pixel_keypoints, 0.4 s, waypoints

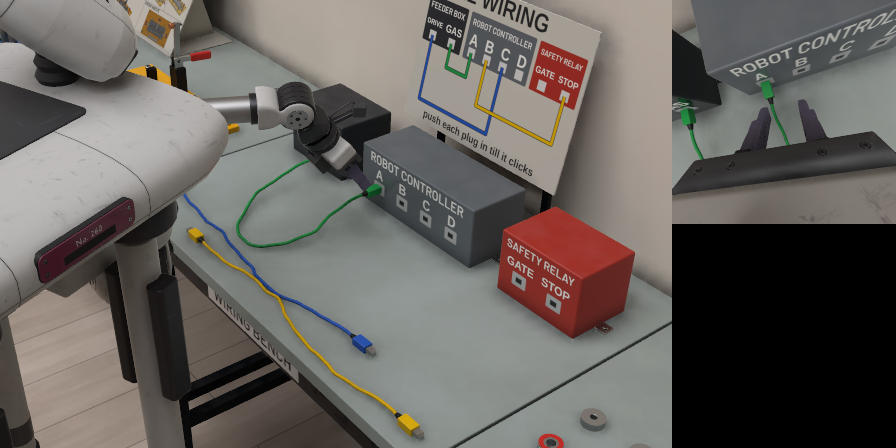R 40 -87 1887, 49 53 69, 51 47 -72, 40. Base. Camera 1049, 0 -84 -54

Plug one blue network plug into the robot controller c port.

R479411459517467449519494444 B500500500
